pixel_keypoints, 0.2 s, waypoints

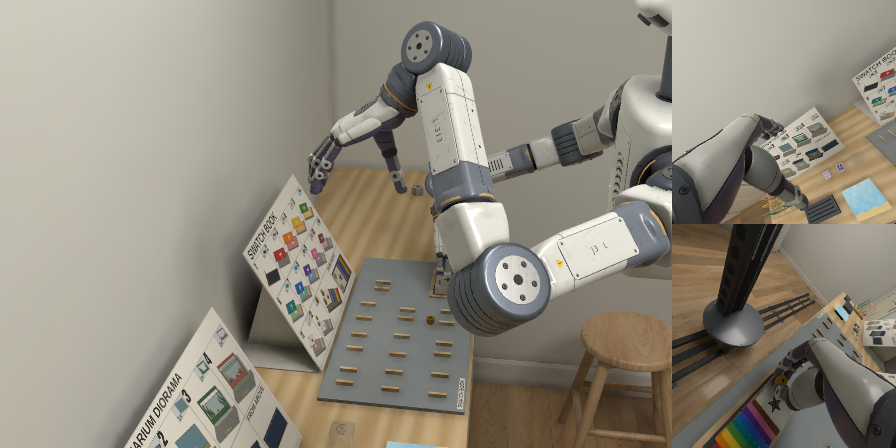R 281 129 1991, 1 90 43, 16 42 -89, 10, tips 15 35 124, 24 59 125, 6 61 125, -9 40 64, -21 39 58. L 34 -58 1223, 2 91 42, 98 7 -18, 96, tips 15 12 123, 21 -106 124, 4 -106 125, -13 -107 122, -28 -104 102. Base. Camera 1015, -2 -91 -42

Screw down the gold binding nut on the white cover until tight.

R621512500618577498619583502t501511497i499494498m500493498r500500497l501500498 L522318500 B500500500
